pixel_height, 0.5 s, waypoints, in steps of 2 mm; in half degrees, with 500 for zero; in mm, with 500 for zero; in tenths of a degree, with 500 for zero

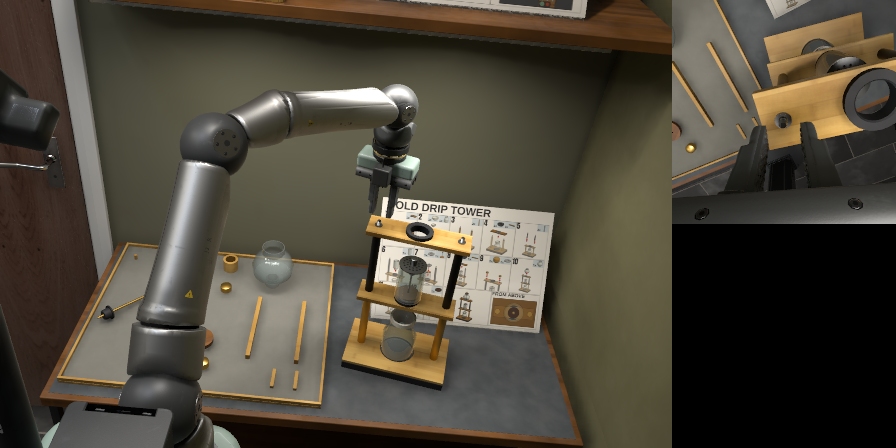R 152 728 1068, 0 100 0, 92 0 -38, 25. Base. Camera 1910, 5 59 81, 100 -8 0

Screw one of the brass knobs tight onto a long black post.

R353211591500494500510 B500500500
